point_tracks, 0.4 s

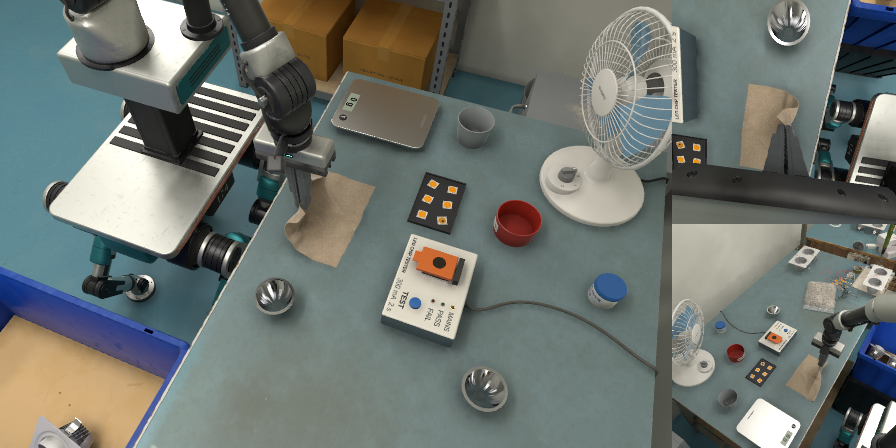R -63 -45 1002, 5 57 82, -93 -27 24, 2. Camera 890, -1 -56 -83
0: (295.1, 156.6, 0.903)
1: (307.2, 200.7, 0.999)
2: (296.7, 197.7, 1.004)

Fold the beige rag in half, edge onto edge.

0: (307.7, 159.8, 0.901)
1: (314.4, 202.5, 0.999)
2: (304.6, 199.3, 1.003)
